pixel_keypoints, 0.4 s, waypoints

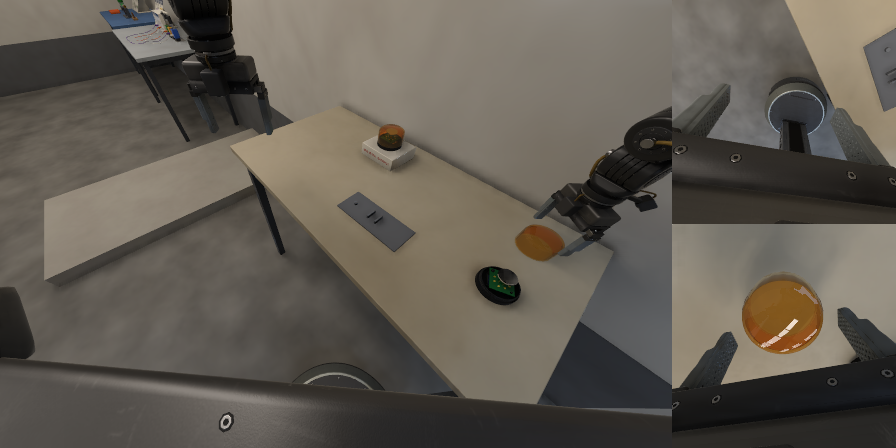R 563 22 583, 0 63 78, -5 78 -63, 110. L -202 -207 476, 0 63 78, 100 6 -4, 110. Camera 536, 0 -63 -78

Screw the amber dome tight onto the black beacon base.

R742477555 L382253501
